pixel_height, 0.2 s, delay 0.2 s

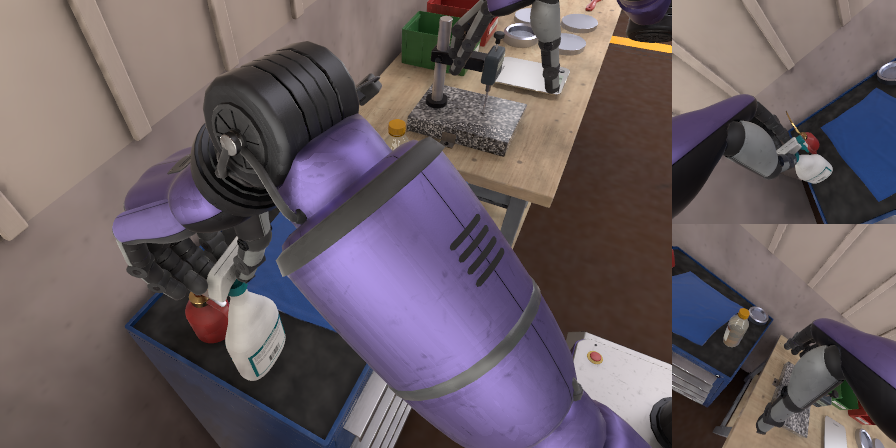R 321 529 885, 0 100 0, -87 0 49, 168, tips 26 -18 216, 37 182 218, 7 183 219, -22 184 213, -49 181 180. L -173 486 377, -1 100 1, 88 2 -48, 18, tips 27 -60 217, 37 -104 220, 7 -104 219, -22 -98 212, -48 -102 191. Camera 784, -5 74 67, 100 6 0

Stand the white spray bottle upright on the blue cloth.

R503072256500500500500 L269229300499501499485t501466488i499520493m501511496r500502499l500500500
